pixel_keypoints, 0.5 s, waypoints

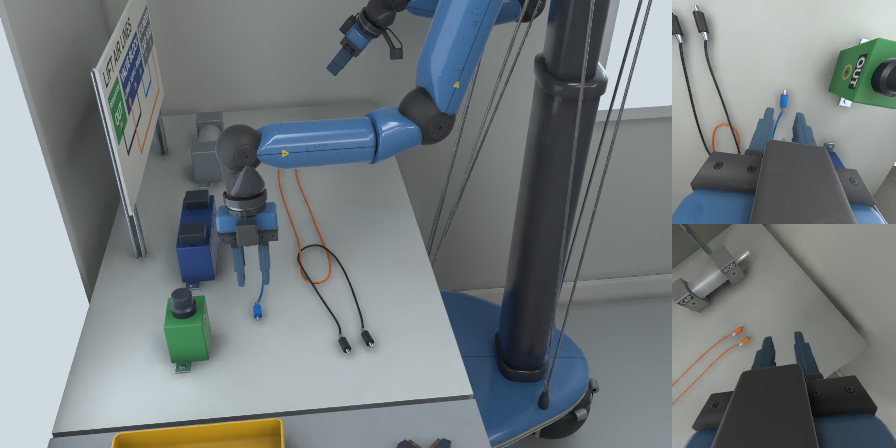R 3 -368 1603, -55 52 65, 37 -54 75, 30. L -138 86 1157, 4 90 43, -100 7 -5, 30. Base. Camera 810, -3 -82 -58

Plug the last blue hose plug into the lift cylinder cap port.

R530207500 L411497499404596498434591500
